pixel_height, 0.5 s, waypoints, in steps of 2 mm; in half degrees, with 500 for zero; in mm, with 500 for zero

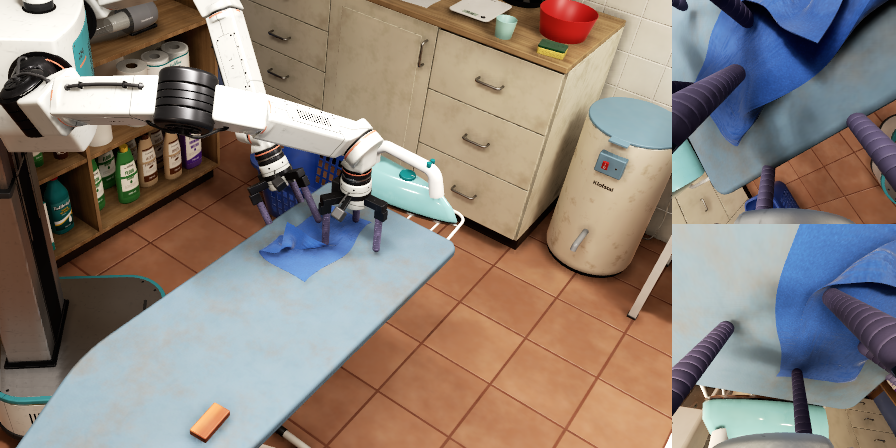R 122 1054 1262, 4 100 -3, -93 3 -37, 116. L -1 1077 1330, 46 82 -36, -86 29 -43, 116. Camera 1950, 5 63 78, 100 -8 0

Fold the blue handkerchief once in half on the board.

R357238448500500499500 L298221435500500501500
